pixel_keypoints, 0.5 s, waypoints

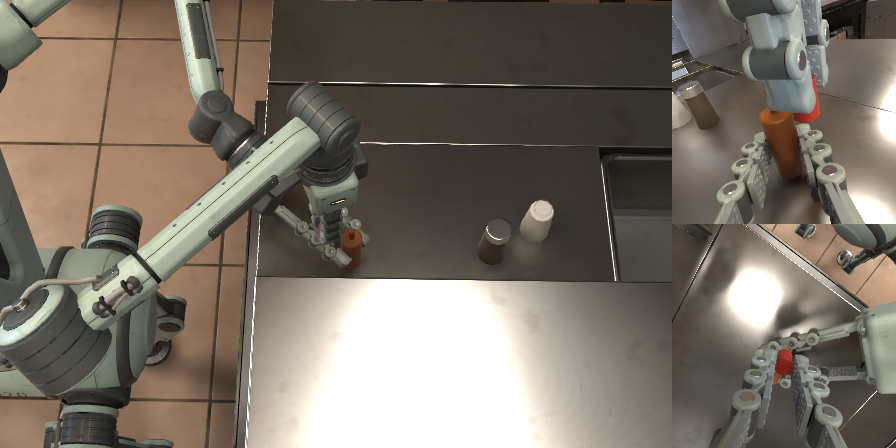R -13 -1 1179, 0 44 90, -36 -84 40, 16. L 13 26 1249, 73 68 -1, -65 69 -33, 26. Camera 1182, 0 -44 -90

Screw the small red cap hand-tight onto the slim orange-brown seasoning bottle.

R512415483514497487508477482 L440436500501536503511521497
